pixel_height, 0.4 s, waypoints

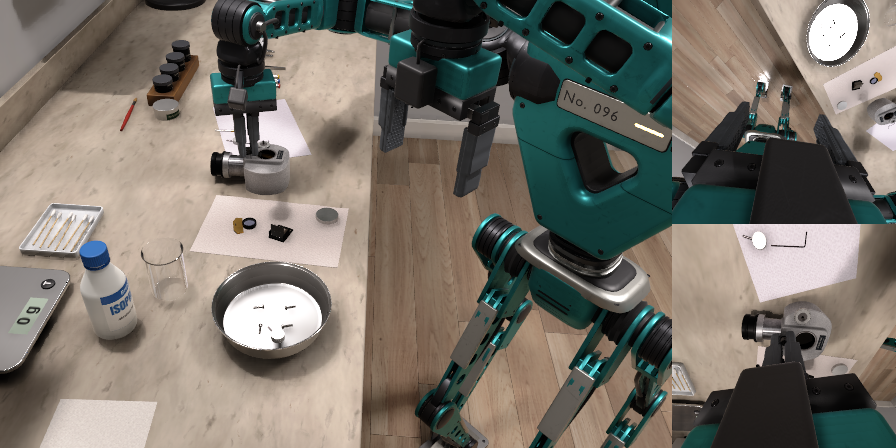R -129 530 844, 0 100 0, 97 0 24, 9. L 106 338 523, 0 100 0, -66 0 75, 94. Camera 595, 2 63 77, 100 -3 0

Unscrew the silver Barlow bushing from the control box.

R247145066500401500491 L427158258
